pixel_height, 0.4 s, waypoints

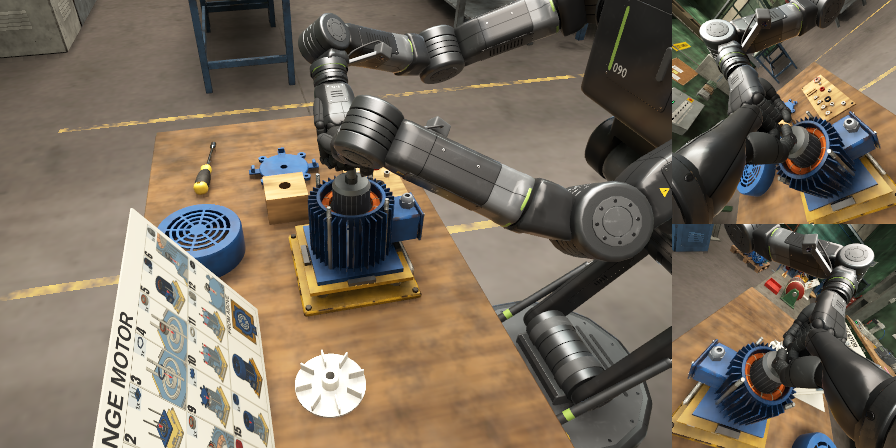R 17 477 739, 5 97 -23, 17 -23 -96, 0, tips 34 65 102, 21 44 67, 5 39 62, -10 37 59, -22 37 54. L 21 474 688, -4 98 21, 20 21 -96, 0, tips 35 -64 102, 22 -41 61, 5 -41 66, -10 -38 59, -22 -37 54. Base. Camera 702, -1 64 77, 100 1 0

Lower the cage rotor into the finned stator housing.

R352166228502498502500t500500500i501500500m500505508r500500500l501500500 L352173228498502500500t499499500i500499502m500497505r500500500l500500500 B500500500
